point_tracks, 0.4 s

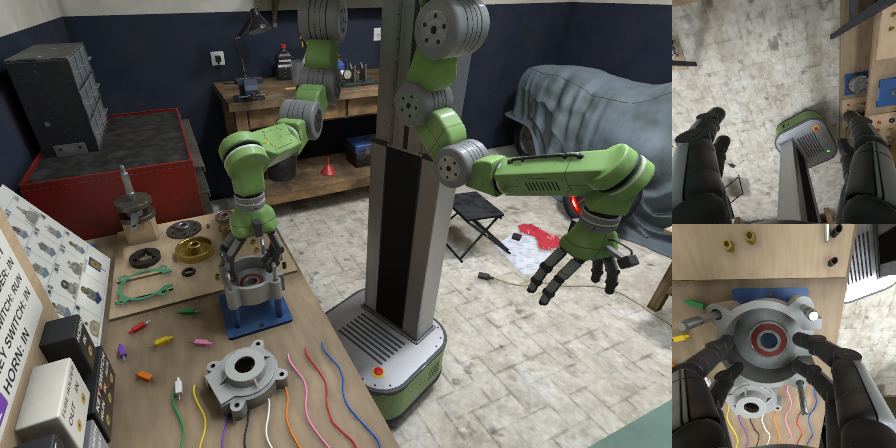R -170 89 852, 1 85 52, 92 -22 34, 64, tips 19 -63 145, 18 17 147, -18 17 147, -18 -58 147. L 474 129 775, 1 85 52, -98 11 -17, 126, tips 18 74 147, 18 -74 147, -18 -74 147, -18 74 147. Base. Camera 645, -1 -85 -52
0: (251.6, 216.4, 0.789)
1: (239.1, 268.0, 0.837)
2: (276.6, 258.5, 0.866)
3: (0.019, -0.063, 0.145)
4: (0.018, 0.017, 0.147)
5: (-0.018, 0.017, 0.147)
6: (-0.018, -0.058, 0.147)
10: (590.5, 237.2, 0.713)
11: (538.1, 292.1, 0.763)
12: (601.6, 281.9, 0.788)
13: (0.018, 0.074, 0.147)
14: (0.018, -0.074, 0.147)
15: (-0.018, -0.074, 0.147)
16: (-0.018, 0.074, 0.147)
base: (0.000, 0.000, 0.000)

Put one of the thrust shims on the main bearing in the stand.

0: (250.6, 206.4, 0.777)
1: (238.6, 259.1, 0.826)
2: (275.3, 250.0, 0.854)
3: (0.018, -0.060, 0.147)
6: (-0.018, -0.057, 0.147)
10: (590.4, 236.8, 0.713)
11: (538.1, 291.7, 0.763)
12: (601.6, 281.5, 0.788)
